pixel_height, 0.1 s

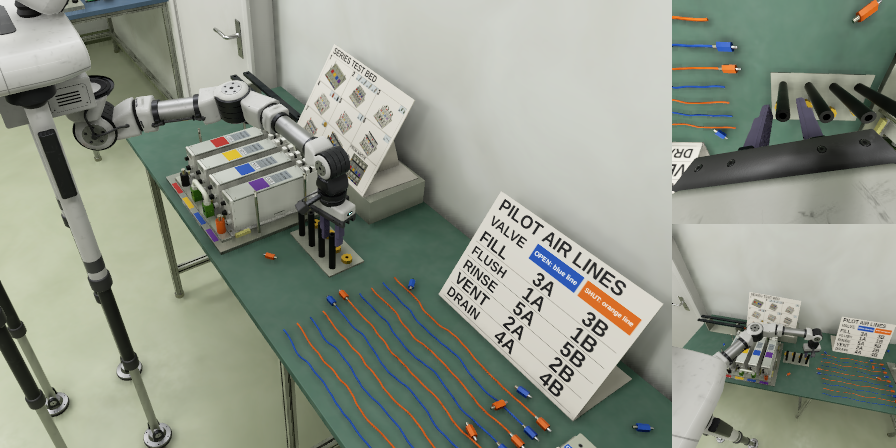R -5 974 1127, 0 100 0, -74 0 68, 34. Base. Camera 1082, 0 64 77, 100 -1 0

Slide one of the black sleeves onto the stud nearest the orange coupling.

R331236109500499500466 B500500500
